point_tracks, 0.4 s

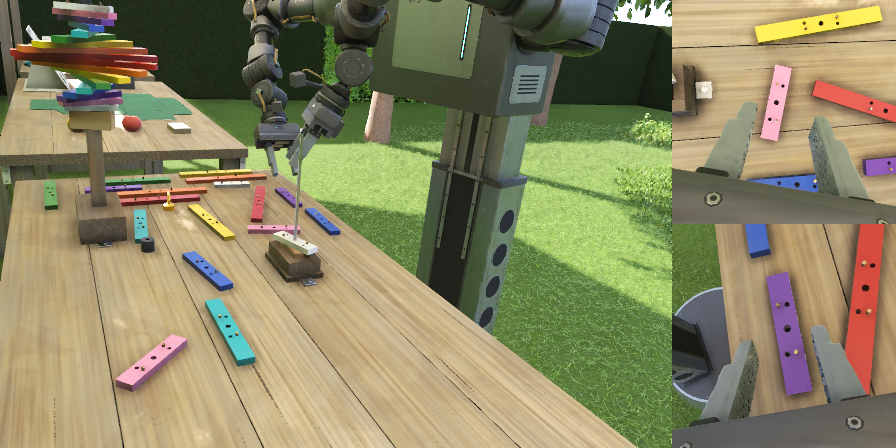R -127 -133 1330, 22 93 -29, -90 8 -43, 42. L -84 -133 1069, -56 80 21, -19 -37 91, 42. Base. Camera 427, 9 -93 -36
0: (274.7, 127.1, 1.364)
1: (295.5, 169.0, 1.343)
2: (272.1, 169.9, 1.316)
10: (326.5, 106.0, 1.044)
11: (291.3, 152.8, 1.097)
12: (294.9, 160.7, 1.041)
base: (0.000, 0.000, 0.000)

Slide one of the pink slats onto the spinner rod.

0: (274.6, 127.1, 1.364)
1: (295.4, 169.0, 1.344)
2: (272.0, 170.0, 1.317)
10: (323.4, 148.1, 1.074)
11: (289.2, 191.6, 1.127)
12: (292.5, 201.3, 1.071)
